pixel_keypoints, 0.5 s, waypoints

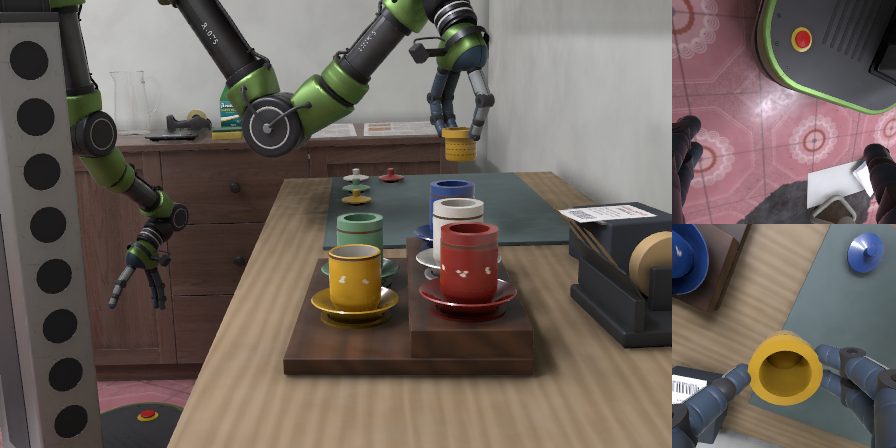R 190 -146 1208, 3 97 23, -47 -19 86, 49, tips 0 -33 145, 12 33 146, -12 34 146. L -489 194 1957, -12 99 -3, -56 -9 -82, 126, tips 0 75 145, 12 -74 147, -12 -74 147. Base. Camera 1114, -3 -97 -23

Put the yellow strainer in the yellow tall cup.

R575220334581366337571359339t500513497i500489498m500488498 L308544500 B500500500
